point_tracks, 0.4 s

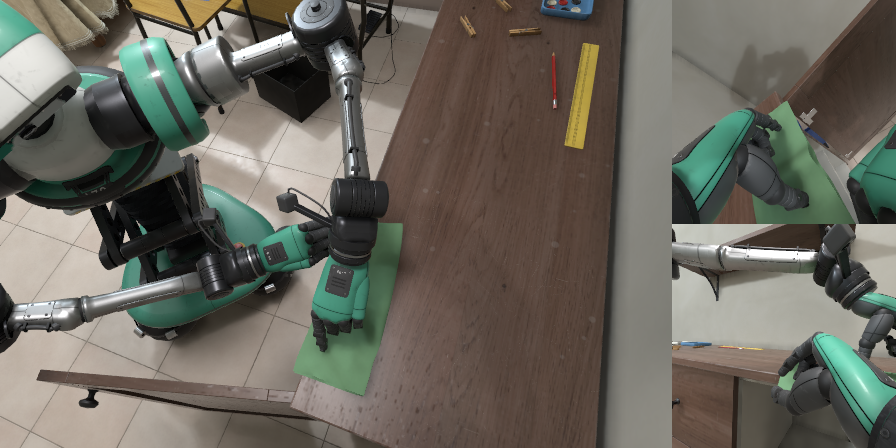R -16 -4 741, 70 -34 63, 62 -16 -77, 7, tips 15 31 124, 15 62 125, 6 44 74, -10 40 66, -22 39 60. L -1 144 654, 9 49 87, 33 -84 43, 65, tips 16 6 123, 15 -103 124, 6 -44 75, -10 -40 66, -21 -39 60. Camera 1454, -8 -48 -88
0: (275.1, 244.8, 0.665)
1: (322.2, 221.8, 0.752)
2: (330.9, 219.4, 0.731)
3: (0.015, 0.031, 0.124)
4: (0.015, 0.062, 0.125)
5: (0.006, 0.044, 0.074)
6: (-0.010, 0.040, 0.066)
7: (-0.022, 0.039, 0.060)
10: (325.9, 286.0, 0.550)
11: (342.6, 288.2, 0.672)
12: (325.2, 336.7, 0.636)
13: (0.016, 0.006, 0.123)
14: (0.015, -0.103, 0.124)
15: (0.006, -0.044, 0.075)
16: (-0.010, -0.040, 0.066)
17: (-0.021, -0.039, 0.060)

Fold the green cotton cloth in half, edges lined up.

0: (275.2, 245.0, 0.665)
1: (322.3, 222.0, 0.752)
2: (331.1, 219.5, 0.731)
4: (0.015, 0.063, 0.125)
7: (-0.022, 0.039, 0.059)
10: (333.2, 291.5, 0.547)
11: (349.0, 293.5, 0.669)
12: (330.1, 341.2, 0.633)
13: (0.016, 0.005, 0.124)
16: (-0.010, -0.041, 0.065)
17: (-0.021, -0.040, 0.060)
